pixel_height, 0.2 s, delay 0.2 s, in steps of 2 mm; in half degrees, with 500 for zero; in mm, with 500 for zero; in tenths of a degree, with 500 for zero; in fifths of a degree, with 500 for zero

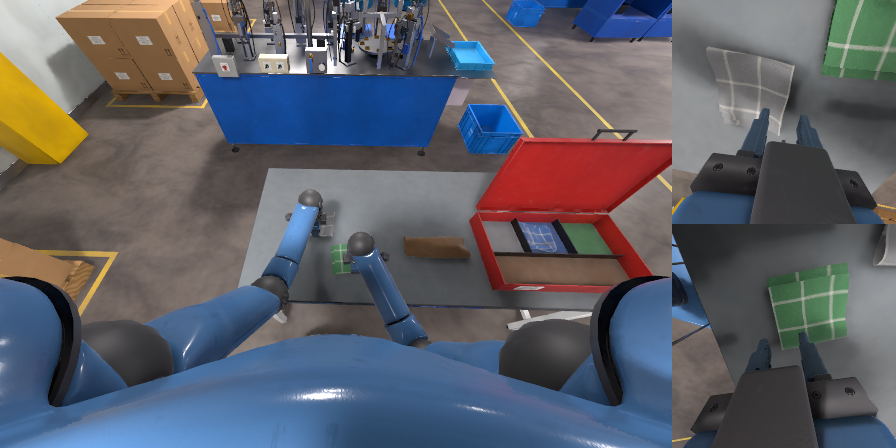R 70 798 315, 0 99 11, -9 -11 99, 42. L -82 803 474, 1 100 10, -5 10 -99, 41. Base. Head 0 58. Camera 1671, 0 85 53, 100 0 0

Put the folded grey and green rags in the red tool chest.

R349267429497499500500 L317229429499501500500 B500500500
